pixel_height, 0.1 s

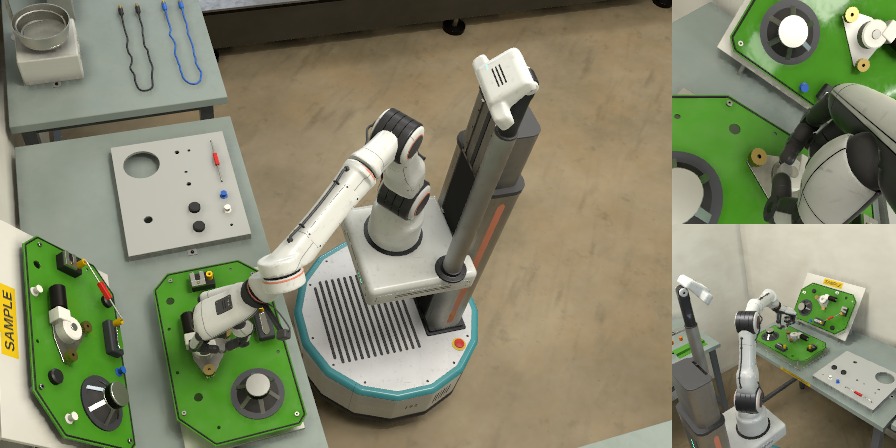R -116 1501 745, 1 100 1, -97 1 -22, 3, tips 25 48 154, 26 81 157, 9 64 89, -15 61 79, -31 60 72. Base. Camera 1601, 8 80 59, 100 -9 0

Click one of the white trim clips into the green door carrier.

R219370100499497501497t501505498i501494498m500500500r500500500l501500500 B500500500
